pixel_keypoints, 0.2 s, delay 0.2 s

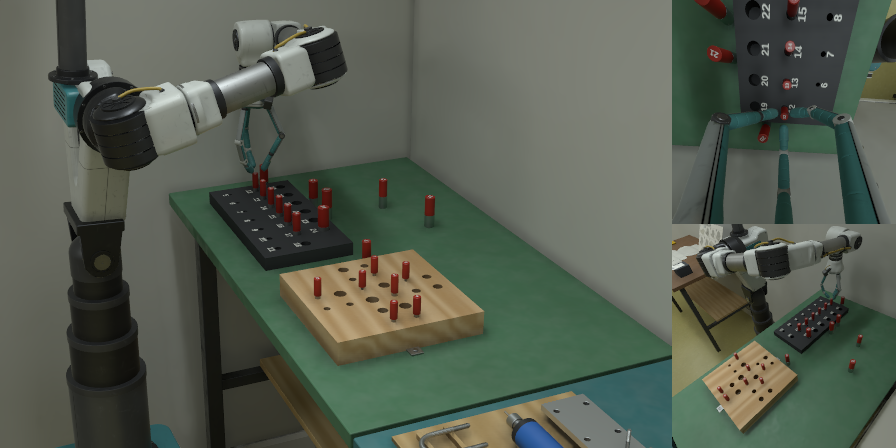R -181 -131 2466, 0 91 40, -100 -2 5, 22, tips 0 -17 200, 15 8 200, -15 8 200. Base. Camera 1819, 0 -92 -40

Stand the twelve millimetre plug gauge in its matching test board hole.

R419354504428429504412428504t500500500i500500500m500500500 B500500500
